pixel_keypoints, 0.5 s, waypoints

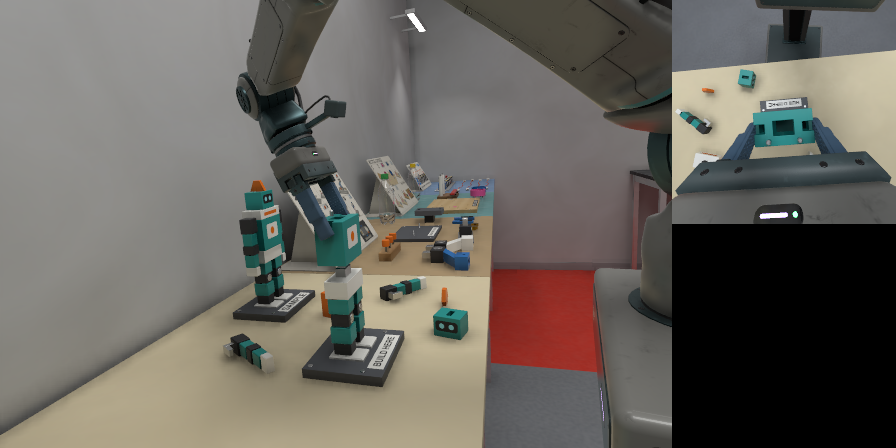R -2 1 634, 46 89 0, -35 18 -92, 76. Base. Camera 321, -9 -98 -17

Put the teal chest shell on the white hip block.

R463401503509498495489515511 B500500500
